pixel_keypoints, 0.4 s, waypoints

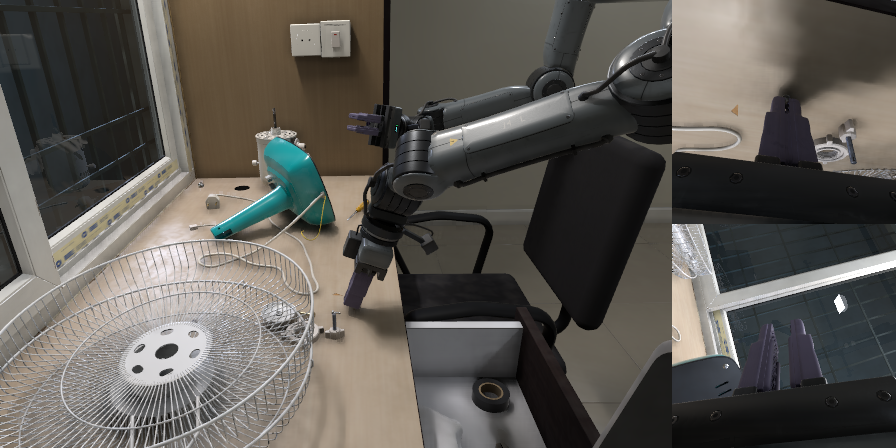R 44 -222 1028, -73 5 -68, 15 -96 -24, 15. L 30 127 801, -31 87 39, -4 40 -92, 2. Base. Camera 461, -3 -92 -40

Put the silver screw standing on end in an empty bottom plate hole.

R554355500 L531412442516503490514494481 B500500500
